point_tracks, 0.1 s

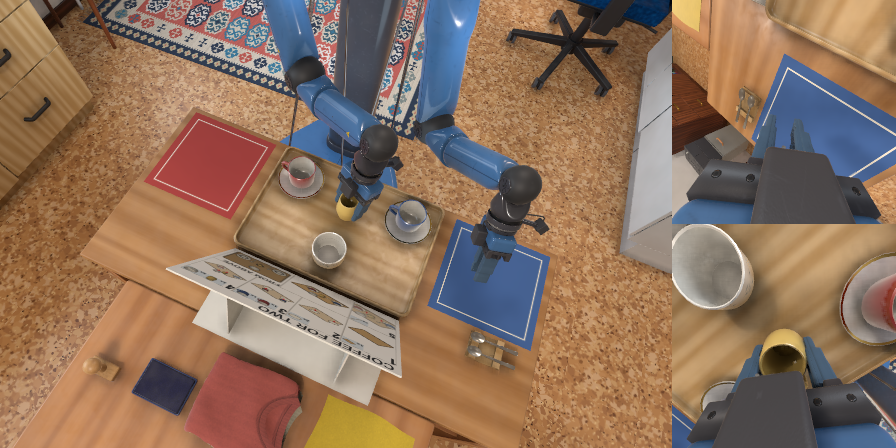R 32 -44 996, -24 53 81, -62 -73 29, 54. L 319 106 899, -14 81 57, 9 -56 82, 24. Base. Camera 926, 7 -42 -91
0: (362.8, 174.4, 0.898)
1: (357.7, 216.0, 0.985)
2: (338.8, 194.3, 1.006)
10: (499.0, 227.3, 0.831)
11: (477.1, 264.4, 0.917)
12: (481.0, 277.4, 0.881)
base: (0.000, 0.000, 0.000)

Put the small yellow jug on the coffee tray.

0: (362.8, 174.9, 0.899)
1: (356.4, 214.9, 0.987)
2: (340.0, 196.0, 1.006)
10: (498.9, 227.2, 0.831)
11: (477.1, 264.3, 0.917)
12: (481.0, 277.3, 0.881)
